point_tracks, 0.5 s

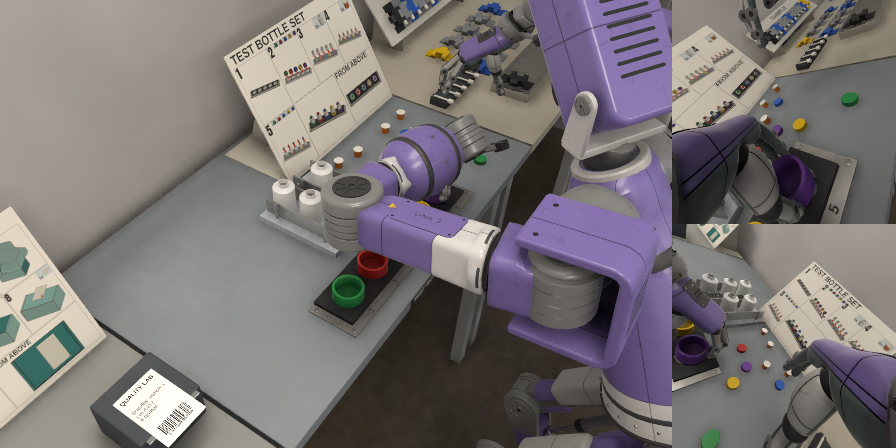R 291 -286 1386, 1 72 70, -99 -6 8, 96, tips 15 -12 123, 24 105 124, 6 106 125, -10 40 66. L 208 -81 1349, 1 71 70, 33 66 -68, 51, tips 14 -12 124, 24 -78 125, 7 -77 126, -11 -43 56. Base. Camera 922, -1 -72 -70
0: (479.7, 37.0, 1.302)
1: (499.2, 89.8, 1.381)
2: (444.1, 87.3, 1.390)
3: (0.015, -0.012, 0.123)
4: (0.024, 0.105, 0.124)
5: (0.006, 0.106, 0.125)
6: (-0.010, 0.040, 0.066)
10: (441.0, 137.3, 1.265)
11: (442.5, 194.6, 1.326)
12: (427.8, 173.5, 1.373)
13: (0.014, -0.012, 0.124)
14: (0.024, -0.078, 0.125)
15: (0.007, -0.077, 0.126)
16: (-0.011, -0.043, 0.056)
base: (0.000, 0.000, 0.000)

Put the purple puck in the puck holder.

0: (479.7, 37.1, 1.302)
1: (499.1, 89.9, 1.381)
2: (444.1, 87.3, 1.390)
5: (0.005, 0.106, 0.125)
10: (440.7, 141.4, 1.272)
11: (442.0, 198.2, 1.332)
12: (427.6, 177.3, 1.380)
13: (0.015, -0.011, 0.124)
14: (0.024, -0.078, 0.126)
